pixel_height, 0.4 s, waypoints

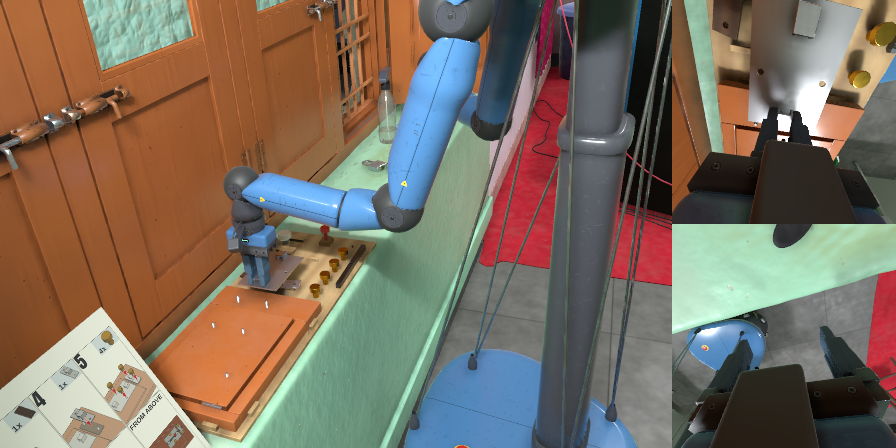R 234 657 1740, 0 100 0, 47 0 88, 94. L -233 708 1112, 0 100 0, 92 0 -39, 19. Base. Camera 791, -4 47 88, 100 9 0

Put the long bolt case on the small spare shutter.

R432137133 L223313084501500500481 B500500500
